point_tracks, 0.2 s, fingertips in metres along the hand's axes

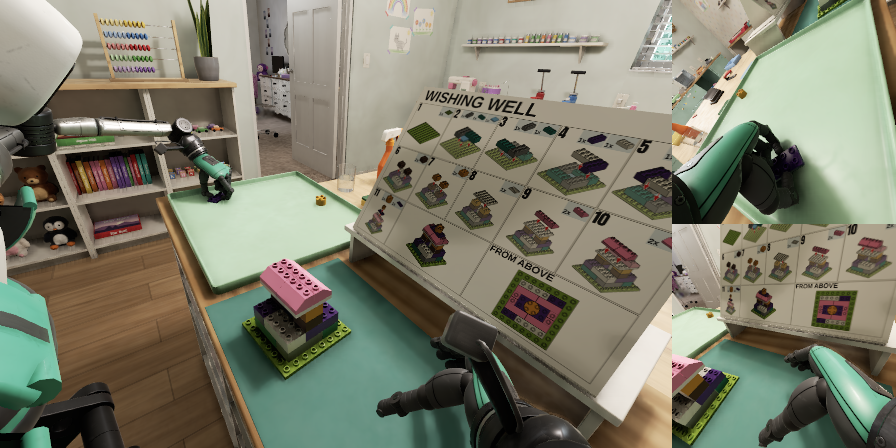R 97 181 364, -51 37 77, 71 -31 63, 96, tips 15 -12 123, 21 106 124, 4 106 125, -13 107 122, -28 104 102. L -360 -73 926, -3 88 47, -96 -15 23, 16, tips 17 -25 106, 17 -67 108, 6 -44 65, -10 -41 58, -21 -41 53. Camera 393, 4 -88 -48
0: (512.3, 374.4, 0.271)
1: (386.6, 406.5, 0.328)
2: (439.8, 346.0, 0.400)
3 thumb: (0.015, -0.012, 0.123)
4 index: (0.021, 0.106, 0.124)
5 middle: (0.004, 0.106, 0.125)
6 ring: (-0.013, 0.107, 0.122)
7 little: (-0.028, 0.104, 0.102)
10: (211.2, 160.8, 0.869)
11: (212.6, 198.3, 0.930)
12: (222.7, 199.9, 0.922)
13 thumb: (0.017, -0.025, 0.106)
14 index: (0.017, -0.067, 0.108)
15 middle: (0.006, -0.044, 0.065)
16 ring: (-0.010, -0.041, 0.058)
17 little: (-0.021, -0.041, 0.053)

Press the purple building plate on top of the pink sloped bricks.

0: (512.4, 374.4, 0.271)
1: (386.8, 406.4, 0.328)
2: (439.9, 345.9, 0.400)
10: (210.7, 158.3, 0.866)
11: (212.8, 196.2, 0.927)
12: (221.9, 197.5, 0.920)
13 thumb: (0.017, -0.027, 0.105)
14 index: (0.018, -0.063, 0.106)
17 little: (-0.021, -0.041, 0.052)
